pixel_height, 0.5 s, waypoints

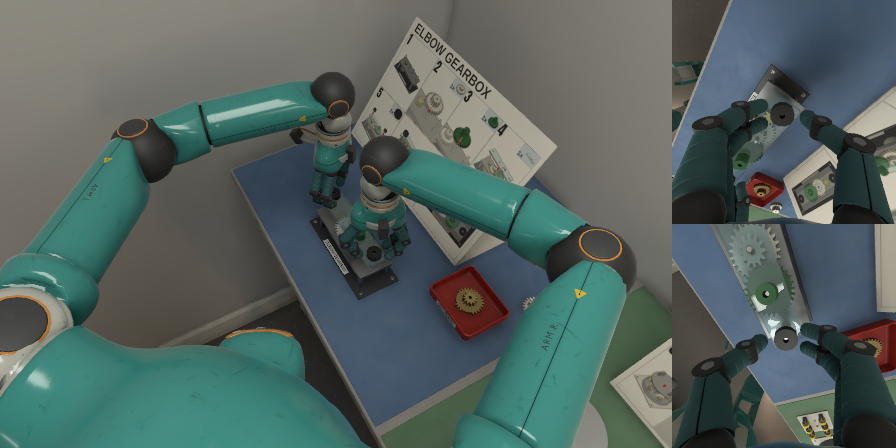R 59 788 509, -2 100 0, 99 2 16, 36, tips 0 -27 145, 12 26 147, -12 26 147. L -11 788 648, 0 100 0, 47 0 88, 35, tips 0 27 145, 12 -25 146, -12 -26 146. Base. Camera 895, -1 81 58, 100 1 0

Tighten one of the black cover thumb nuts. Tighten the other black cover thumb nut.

R373250106502376499499t500500500i500500500m500500500 L332189107501375500501t500500500i500500500m500500500
